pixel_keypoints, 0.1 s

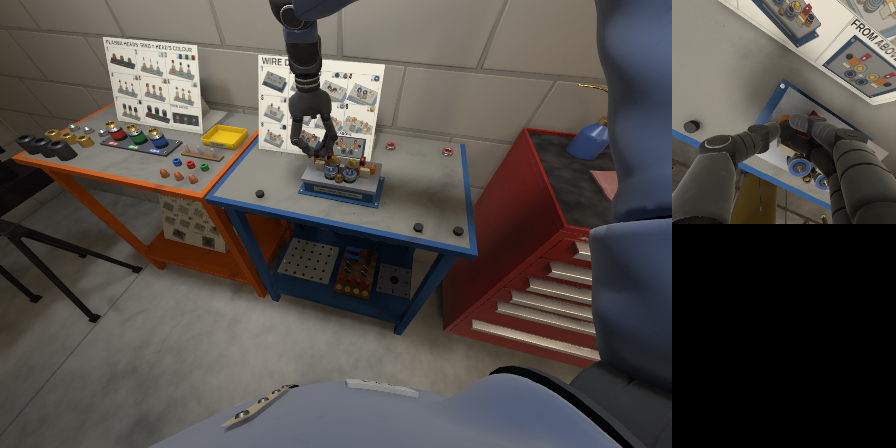R -63 -223 734, 3 63 78, 97 -21 13, 11, tips 0 -16 176, 15 16 178, -15 19 177. Base. Camera 535, 0 -63 -77

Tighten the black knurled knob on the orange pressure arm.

R476327498475386501482386493t500512495i500488495m500489496 B500500500
